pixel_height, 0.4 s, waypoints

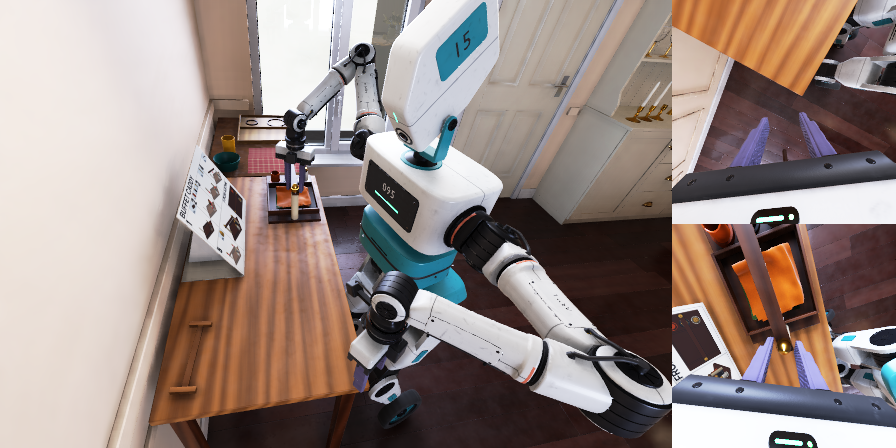R -94 677 1011, 0 100 1, 96 0 -27, 39. L 128 659 315, 0 100 0, 68 0 73, 55. Base. Camera 837, 6 64 77, 100 -9 0

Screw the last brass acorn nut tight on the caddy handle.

R296174212500500500499 L368372178 B500500500
